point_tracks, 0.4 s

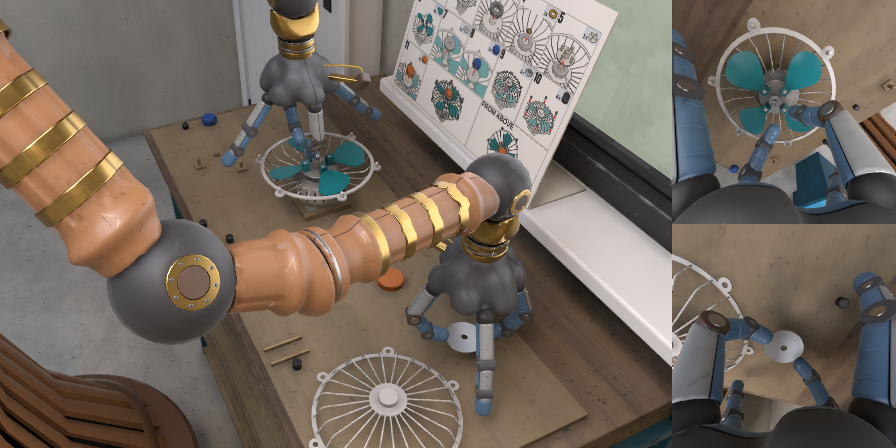R 192 168 989, -1 76 65, 100 -3 4, 48, tips 0 -34 165, 121 0 174, 0 33 165, -120 0 175. L -56 -145 1185, 3 73 68, 44 60 -67, 24, tips 0 22 179, 143 0 160, 0 -22 179, -142 0 162. Base. Camera 819, 0 -76 -65
0: (475.8, 279.3, 0.911)
1: (441.4, 336.6, 0.988)
2: (486.8, 334.9, 0.991)
3: (0.000, -0.034, 0.165)
4: (0.121, 0.000, 0.174)
5: (0.000, 0.033, 0.165)
6: (-0.120, 0.000, 0.175)
10: (299.0, 83.1, 1.104)
11: (308.7, 148.5, 1.170)
12: (298.6, 135.6, 1.200)
13: (0.000, 0.022, 0.179)
14: (0.143, 0.000, 0.160)
15: (0.000, -0.022, 0.179)
16: (-0.142, 0.000, 0.162)
base: (0.000, 0.000, 0.000)

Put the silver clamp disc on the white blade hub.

0: (475.9, 279.3, 0.910)
1: (446.5, 336.4, 0.988)
2: (481.6, 335.1, 0.990)
3: (0.000, -0.032, 0.164)
4: (0.122, 0.000, 0.174)
5: (0.000, 0.030, 0.163)
10: (298.9, 83.2, 1.104)
11: (323.8, 168.0, 1.129)
12: (285.1, 118.4, 1.242)
13: (0.000, 0.098, 0.183)
14: (0.115, 0.000, 0.177)
15: (0.000, -0.096, 0.184)
16: (-0.114, 0.000, 0.177)
